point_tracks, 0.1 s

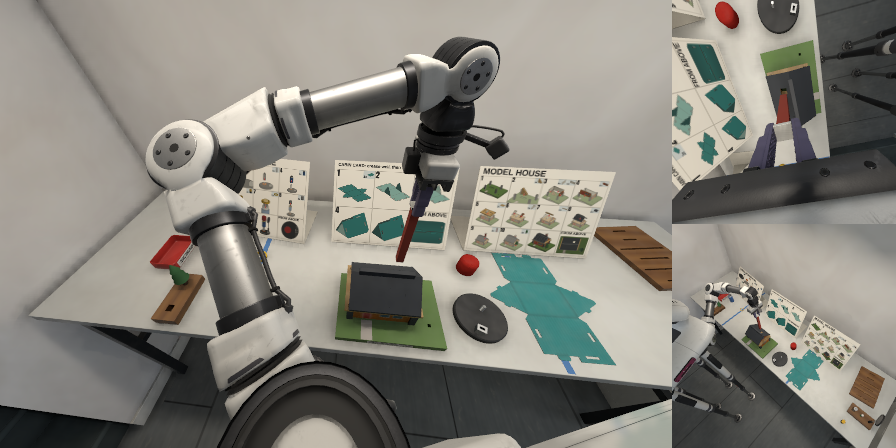R 161 -37 445, 0 72 69, -10 69 -72, 22. Base. Camera 651, 0 -71 -70
0: (435.0, 146.5, 0.362)
1: (414.6, 198.0, 0.460)
2: (418.1, 211.3, 0.430)
base: (0.000, 0.000, 0.000)

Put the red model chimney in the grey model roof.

0: (430.5, 161.2, 0.380)
1: (412.8, 211.0, 0.470)
2: (414.4, 217.4, 0.456)
